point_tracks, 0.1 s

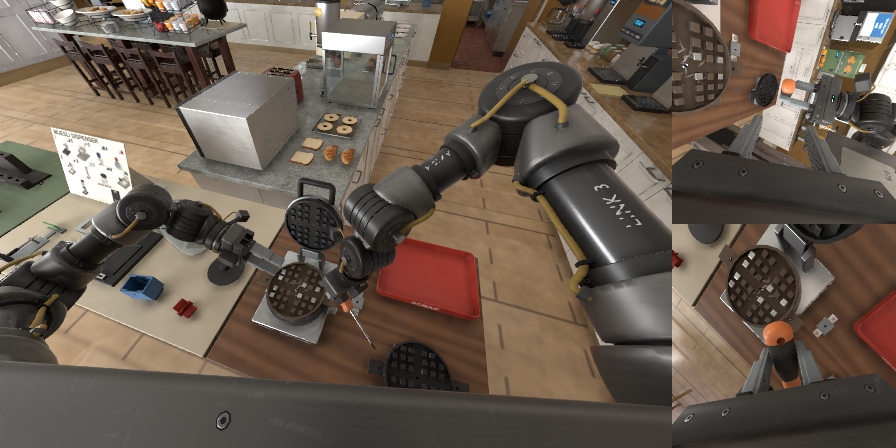R 2 161 554, -25 54 80, 76 -40 50, 33. L -141 97 521, 85 50 14, 40 -46 -79, 58. Base. Camera 1613, 0 -63 -78
0: (350.6, 269.9, 0.457)
1: (327.6, 293.9, 0.541)
2: (343.9, 282.2, 0.567)
10: (226.7, 239.5, 0.504)
11: (277.6, 259.2, 0.490)
12: (271.4, 269.6, 0.552)
base: (0.000, 0.000, 0.000)

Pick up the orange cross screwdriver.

0: (334.3, 266.3, 0.448)
1: (318.7, 288.0, 0.539)
2: (323.7, 281.9, 0.550)
10: (226.8, 239.4, 0.504)
11: (277.8, 259.1, 0.490)
12: (271.5, 269.5, 0.552)
